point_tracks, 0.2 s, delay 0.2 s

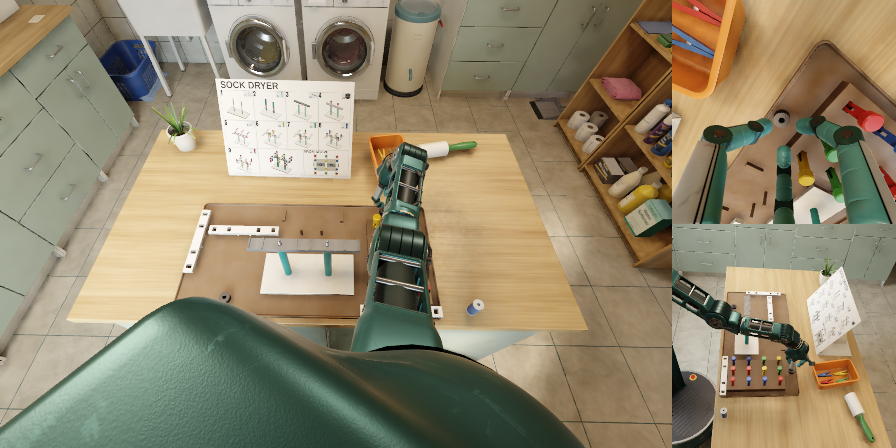R 156 -73 907, 0 55 83, 7 83 -55, 34, tips 0 -25 152, 22 13 152, -22 13 152. Base. Head 43 57. Camera 1651, 0 -55 -83
0: (394.2, 170.5, 0.807)
1: (386.1, 191.6, 0.921)
2: (389.1, 205.8, 0.892)
3: (0.000, -0.025, 0.152)
4: (0.022, 0.013, 0.152)
5: (-0.022, 0.013, 0.152)
base: (0.000, 0.000, 0.000)
head: (0.759, 0.988)

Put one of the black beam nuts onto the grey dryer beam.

0: (392.8, 176.5, 0.827)
1: (385.1, 196.3, 0.942)
2: (388.0, 210.5, 0.912)
head: (0.757, 0.988)
